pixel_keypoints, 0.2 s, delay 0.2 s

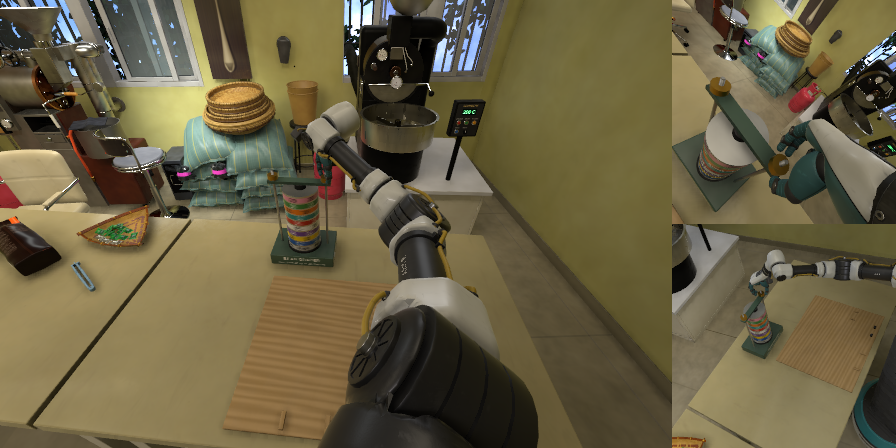R -31 -145 858, 1 78 62, -27 -60 75, 37, tips 15 21 124, 24 72 125, 6 73 125, -9 40 64, -22 39 58. Base. Head -62 38. Camera 748, 0 -78 -63

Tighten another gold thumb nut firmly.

R488369500491433504488421495t500506500i500494500m500494500r499501502l501500501 B500500500 E501500
